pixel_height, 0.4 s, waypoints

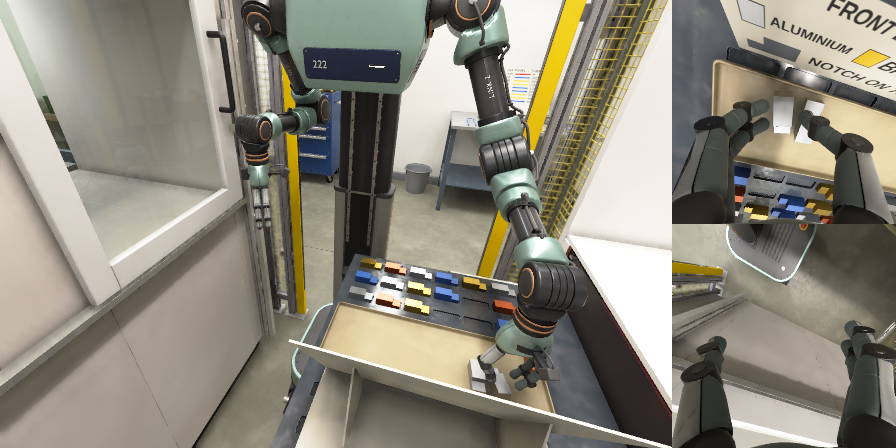R -204 427 793, 0 100 0, 22 0 -98, 126, tips 0 -75 146, 12 74 147, -12 74 147. L 337 554 365, 0 100 0, -100 0 5, 32, tips 0 25 146, 12 -24 147, -12 -24 146. Base. Camera 620, 1 51 86, 100 -2 0

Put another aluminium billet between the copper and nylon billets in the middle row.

R262210193500500500500t500500500i500500500m500500500 L503383042499499500500t500500499i500500500m500500500
